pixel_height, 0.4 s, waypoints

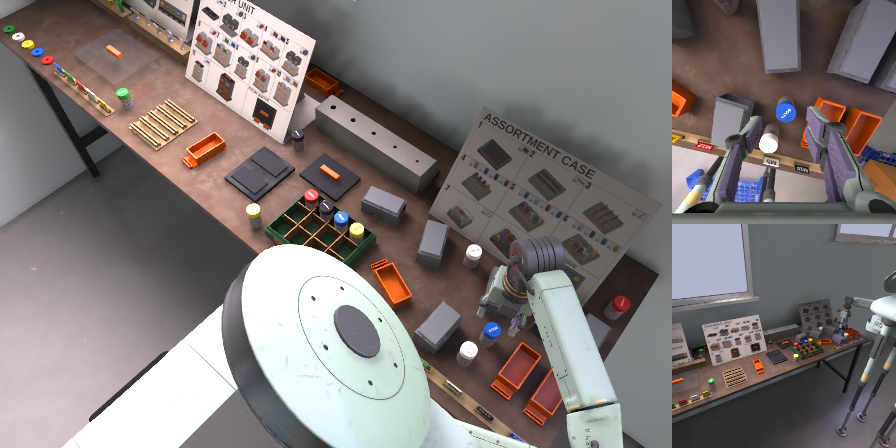R 335 1026 457, -1 100 1, 90 1 -43, 56. Base. Camera 1143, 0 83 56, 100 0 0

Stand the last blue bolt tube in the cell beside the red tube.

R495323083499501499500 B500500500
